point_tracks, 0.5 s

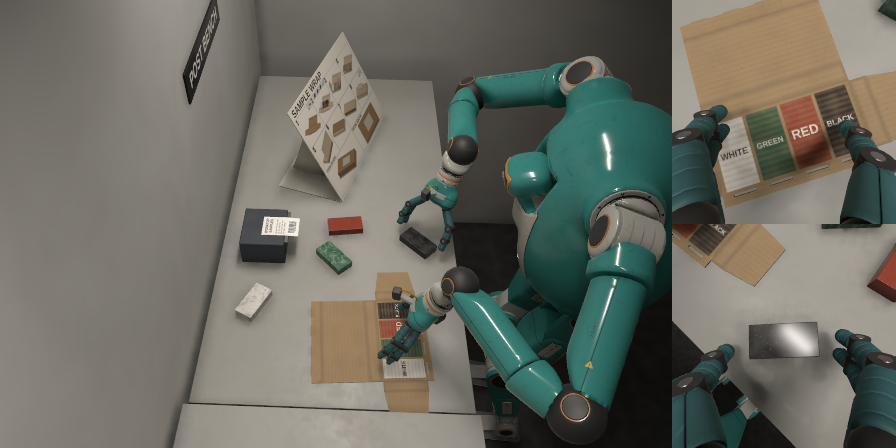R 222 19 1462, -34 83 44, -69 -54 49, 112, tips 0 -65 145, 12 64 147, -12 64 147. L 132 237 1275, -46 51 73, 32 -67 67, 124, tips 0 71 145, 12 -70 147, -12 -70 147. Base. Camera 1141, 1 -67 -74
0: (441.5, 190.1, 1.410)
1: (441.7, 244.7, 1.430)
2: (402.5, 216.7, 1.494)
3: (0.000, -0.065, 0.145)
4: (0.012, 0.064, 0.147)
5: (-0.012, 0.064, 0.147)
10: (425.2, 307.8, 1.188)
11: (402.0, 304.5, 1.323)
12: (386.0, 356.1, 1.227)
13: (0.000, 0.071, 0.145)
14: (0.012, -0.070, 0.147)
15: (-0.012, -0.070, 0.147)
base: (0.000, 0.000, 0.000)

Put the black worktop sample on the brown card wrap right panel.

0: (438.0, 199.1, 1.420)
1: (433.6, 249.9, 1.449)
2: (403.3, 227.6, 1.498)
3: (0.000, -0.051, 0.145)
4: (0.012, 0.050, 0.147)
5: (-0.012, 0.049, 0.147)
10: (424.0, 313.2, 1.205)
11: (400.8, 309.5, 1.340)
12: (385.6, 360.9, 1.244)
13: (0.000, 0.071, 0.146)
15: (-0.012, -0.071, 0.147)
